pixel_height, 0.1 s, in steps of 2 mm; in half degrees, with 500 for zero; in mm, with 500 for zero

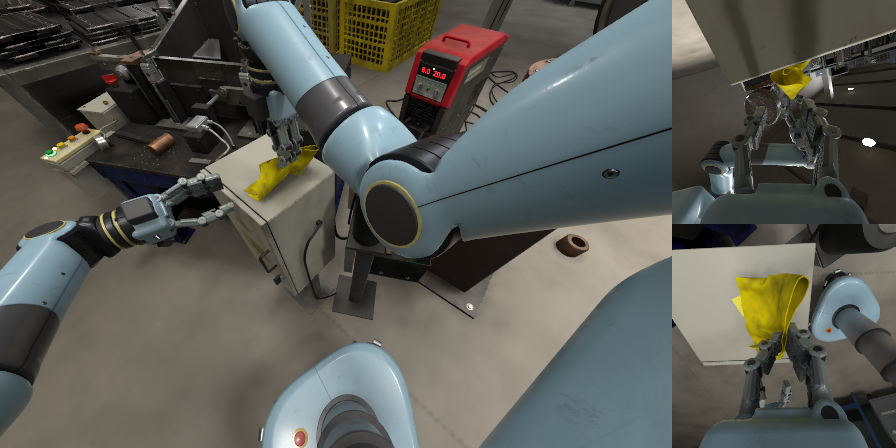R -105 304 380, -3 100 -4, 75 -1 -67, 3. L -217 319 294, 81 11 57, -51 -35 79, 45. Camera 1194, 0 82 58, 100 0 0

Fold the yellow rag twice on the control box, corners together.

R284158445500500500498 L222193438497500498500
